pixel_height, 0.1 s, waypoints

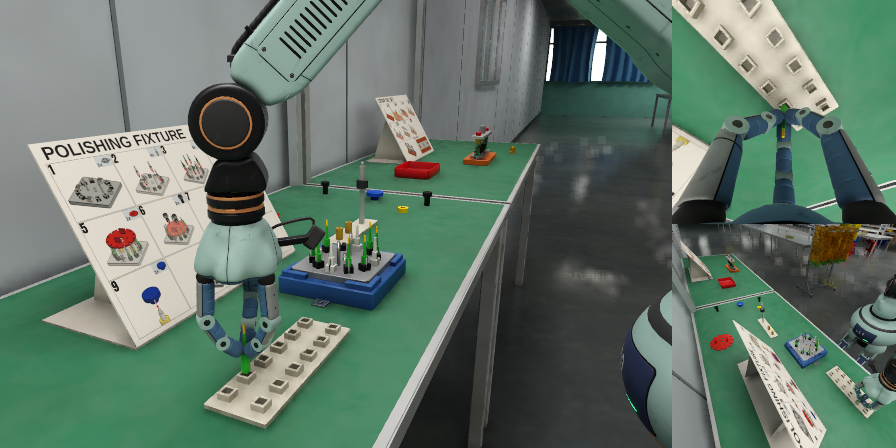R -106 292 503, 0 100 0, -7 0 -100, 2, tips 0 -9 146, 8 4 146, -8 5 146. Base. Camera 347, 0 29 96, 100 0 0

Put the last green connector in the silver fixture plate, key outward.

R252315078500500500498t500502500i495498497m504497497
